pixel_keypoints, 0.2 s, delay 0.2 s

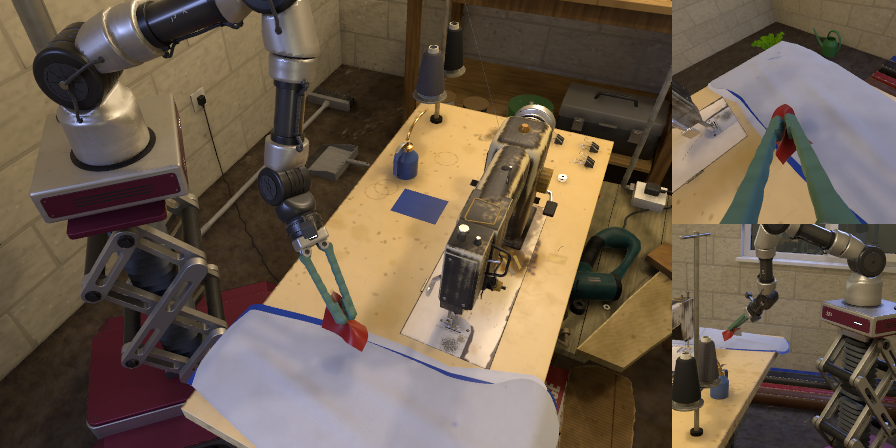R 15 161 929, 42 91 -4, -86 38 -33, 1. Camera 856, -5 -72 -70

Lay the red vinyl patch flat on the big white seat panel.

R458593452481692445473696449
